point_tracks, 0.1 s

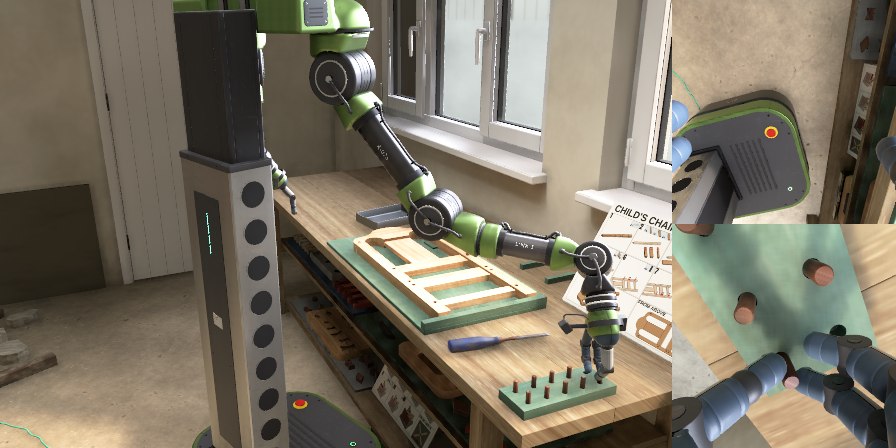R 546 309 1329, 8 91 40, -1 -40 92, 6, tips 0 -7 145, 12 20 147, -12 12 147. L -207 -39 2183, 3 95 32, 95 -12 29, 111, tips 0 65 146, 12 -63 147, -12 -63 147. Base. Camera 774, -3 -95 -32
0: (601.6, 321.9, 1.281)
1: (599.1, 374.7, 1.317)
2: (594.3, 367.0, 1.341)
3: (0.000, -0.007, 0.145)
4: (0.012, 0.020, 0.147)
5: (-0.012, 0.012, 0.147)
10: (272.6, 177.8, 2.144)
11: (293.1, 209.5, 2.202)
12: (255.8, 214.0, 2.164)
13: (0.000, 0.065, 0.146)
14: (0.012, -0.063, 0.147)
15: (-0.012, -0.063, 0.147)
base: (0.000, 0.000, 0.000)

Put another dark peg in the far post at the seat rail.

0: (601.5, 321.5, 1.281)
1: (598.4, 373.4, 1.320)
2: (594.8, 367.6, 1.338)
3: (0.000, 0.002, 0.141)
4: (0.012, 0.021, 0.147)
5: (-0.012, 0.005, 0.144)
10: (272.7, 177.8, 2.144)
11: (293.2, 209.5, 2.201)
12: (255.9, 214.0, 2.164)
base: (0.000, 0.000, 0.001)
